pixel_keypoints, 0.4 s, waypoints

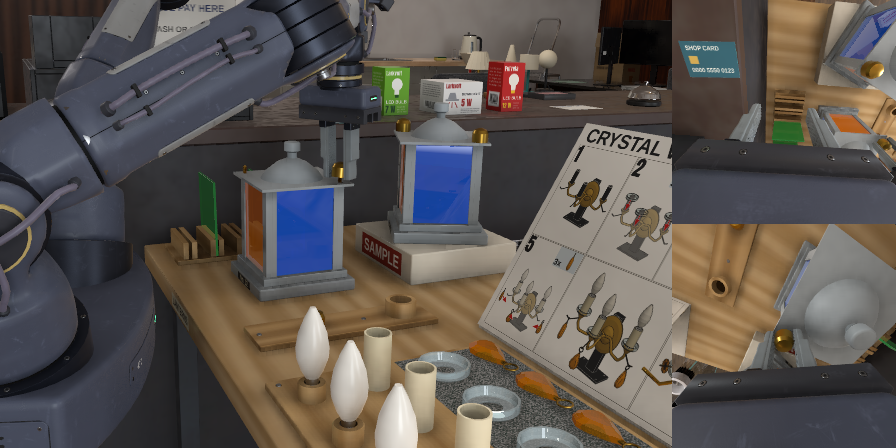R 6 -79 1079, 1 96 29, -83 -16 54, 24. L 10 -251 1337, -2 97 26, 40 24 -88, 60. Base. Camera 382, 2 -97 -26

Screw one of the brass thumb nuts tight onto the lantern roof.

R502300502514426503492421500 L506187500514293500496288500 B500500500
